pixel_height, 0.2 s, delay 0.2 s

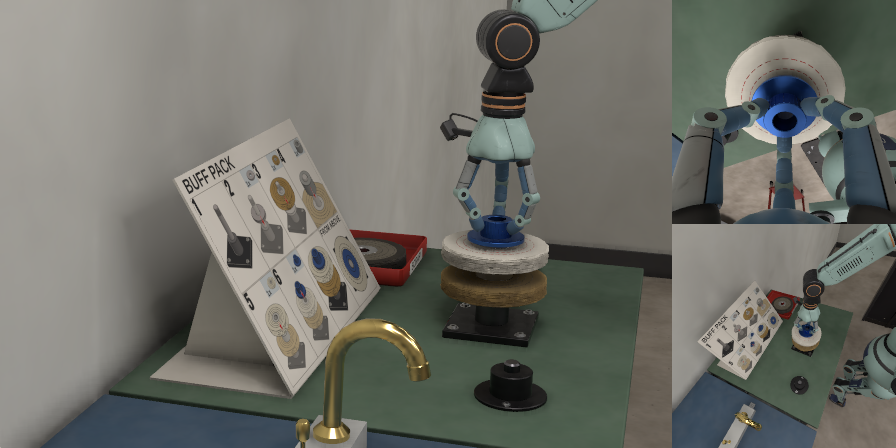R 227 419 1504, -1 100 0, 96 1 29, 38, tips 0 -26 147, 24 14 146, -23 14 146. Base. Camera 580, 0 27 96, 100 -1 0

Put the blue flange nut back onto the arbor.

R496219161500484500513t500490500i509504500m492504500 B500500500
